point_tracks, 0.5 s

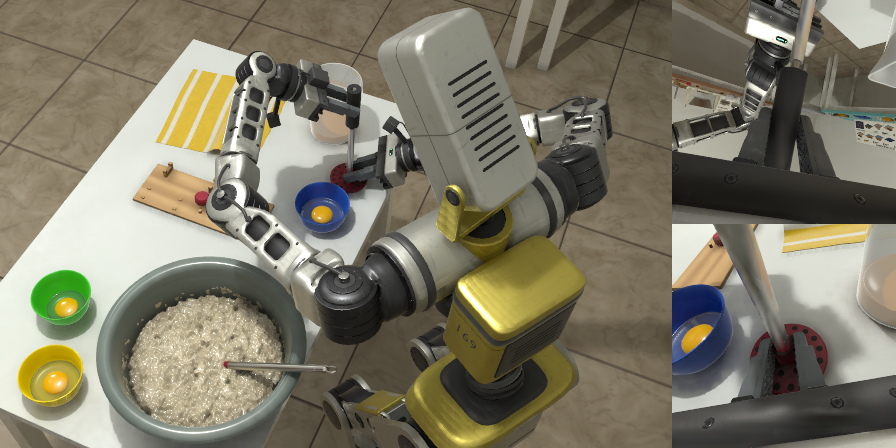R 32 -112 1804, -88 21 43, 10 -80 60, 21. L 30 -233 1642, 85 22 49, -14 -79 59, 27. Base. Camera 1403, 3 -60 -80
0: (400.9, 156.8, 1.752)
1: (349.1, 178.0, 1.792)
2: (350.8, 163.5, 1.816)
10: (296.9, 85.5, 1.584)
11: (348.5, 95.3, 1.656)
12: (352.0, 112.3, 1.628)
base: (0.000, 0.000, 0.000)

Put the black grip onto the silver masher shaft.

0: (400.8, 156.9, 1.752)
1: (349.5, 174.4, 1.798)
2: (350.4, 167.3, 1.810)
10: (296.9, 89.8, 1.593)
11: (349.1, 104.2, 1.658)
12: (350.6, 111.5, 1.646)
